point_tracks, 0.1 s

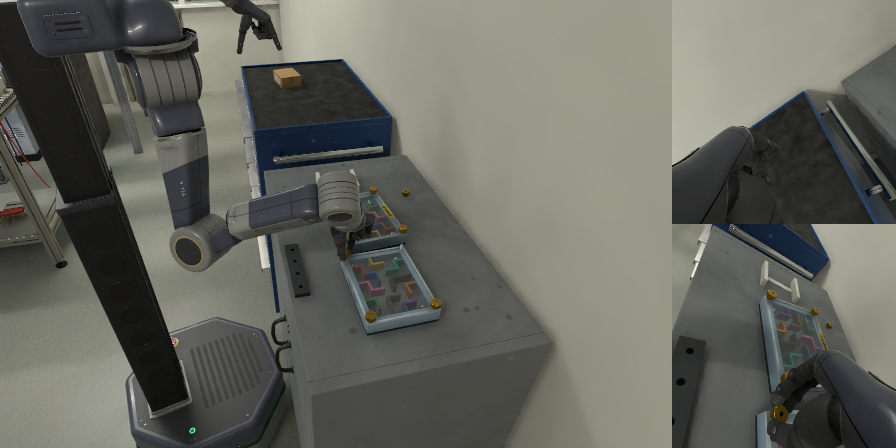R 19 55 908, 0 80 60, 26 -58 77, 11, tips 15 31 124, 23 57 125, 6 59 125, -10 43 56, -22 41 51. L -221 -511 1252, 0 80 60, -94 20 -27, 71, tips 15 12 123, 15 -104 124, 6 -44 74, -10 -41 66, -21 -39 60. Base. Camera 643, 0 -80 -60
0: (344.7, 201.7, 0.836)
1: (342.0, 253.7, 0.896)
2: (345.6, 244.4, 0.920)
3: (0.015, 0.031, 0.124)
4: (0.023, 0.057, 0.125)
5: (0.006, 0.059, 0.125)
6: (-0.010, 0.043, 0.056)
7: (-0.022, 0.041, 0.051)
10: (254.4, 1.2, 1.180)
11: (243.3, 48.4, 1.240)
12: (274.3, 45.7, 1.264)
13: (0.015, 0.012, 0.123)
14: (0.015, -0.104, 0.124)
15: (0.006, -0.044, 0.074)
16: (-0.010, -0.041, 0.066)
17: (-0.021, -0.039, 0.060)
base: (0.000, 0.000, 0.000)

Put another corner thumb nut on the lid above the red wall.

0: (345.2, 202.5, 0.838)
1: (343.1, 252.6, 0.902)
2: (345.4, 246.7, 0.917)
3: (0.016, 0.045, 0.120)
4: (0.023, 0.050, 0.123)
5: (0.006, 0.052, 0.122)
7: (-0.021, 0.041, 0.051)
10: (254.5, 1.3, 1.180)
11: (243.3, 48.5, 1.240)
12: (274.4, 45.7, 1.264)
13: (0.015, 0.013, 0.123)
14: (0.015, -0.106, 0.124)
15: (0.006, -0.044, 0.075)
